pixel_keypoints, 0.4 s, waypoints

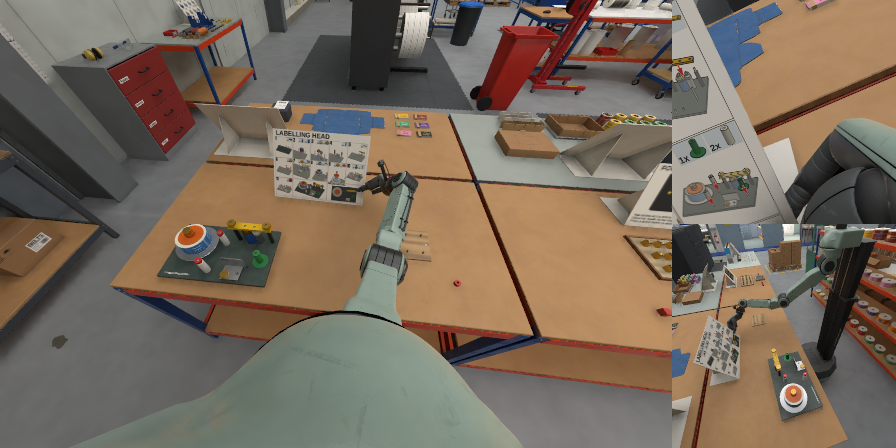R 114 -159 1006, -77 21 60, 49 -42 77, 0, tips 19 46 148, 22 64 150, 8 54 76, -14 52 67. Base. Head 7 52. Camera 769, 0 -62 -79

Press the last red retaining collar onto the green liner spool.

R533459430508471438511468438t502512496i502489496m500500500r500500500 B500500500
